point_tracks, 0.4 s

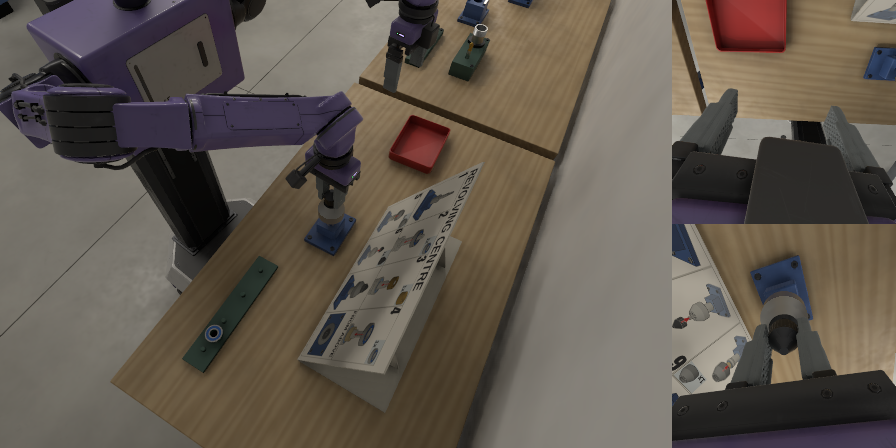R -9 -57 813, -3 52 85, -81 -51 29, 29. L 142 -319 825, -3 52 85, -60 67 -43, 94. Base. Camera 809, 3 -52 -85
0: (331.9, 156.5, 0.711)
1: (340.4, 201.1, 0.806)
2: (321.1, 189.4, 0.820)
10: (414.6, 15.0, 0.723)
11: (388.3, 84.9, 0.801)
12: (416.9, 57.2, 0.850)
base: (0.000, 0.000, 0.000)

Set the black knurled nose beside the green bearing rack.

0: (332.4, 155.3, 0.710)
1: (335.8, 192.8, 0.815)
2: (326.7, 195.5, 0.810)
10: (414.7, 14.8, 0.723)
11: (388.4, 84.7, 0.801)
12: (417.0, 57.0, 0.850)
